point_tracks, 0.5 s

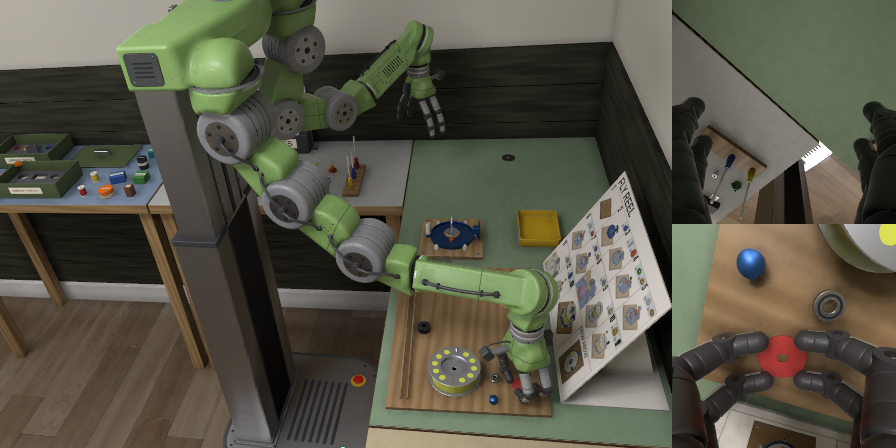R 369 322 1266, 12 80 58, -26 -54 80, 18, tips 18 -19 130, 18 16 130, -18 15 131, -18 -17 130. L 245 -293 1845, 12 81 58, 54 44 -72, 126, tips 18 74 147, 18 -74 147, -18 -74 147, -18 74 147. Base. Camera 1041, -12 -81 -58
0: (524.5, 343.1, 1.196)
1: (525.8, 392.4, 1.250)
2: (516.4, 378.0, 1.281)
3: (0.018, -0.019, 0.130)
4: (0.018, 0.016, 0.130)
5: (-0.018, 0.015, 0.131)
6: (-0.018, -0.017, 0.130)
10: (417.9, 83.1, 1.776)
11: (436.0, 130.2, 1.793)
12: (404.1, 113.8, 1.898)
13: (0.018, 0.074, 0.147)
14: (0.018, -0.074, 0.147)
15: (-0.018, -0.074, 0.147)
16: (-0.018, 0.074, 0.147)
base: (0.000, 0.000, 0.000)

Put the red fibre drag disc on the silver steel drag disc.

0: (515.9, 320.9, 1.225)
1: (515.6, 367.3, 1.285)
2: (510.1, 359.2, 1.304)
3: (0.018, -0.016, 0.129)
4: (0.018, 0.010, 0.128)
5: (-0.018, 0.010, 0.128)
6: (-0.018, -0.011, 0.128)
10: (418.0, 83.1, 1.776)
11: (436.1, 130.3, 1.792)
12: (404.2, 113.9, 1.898)
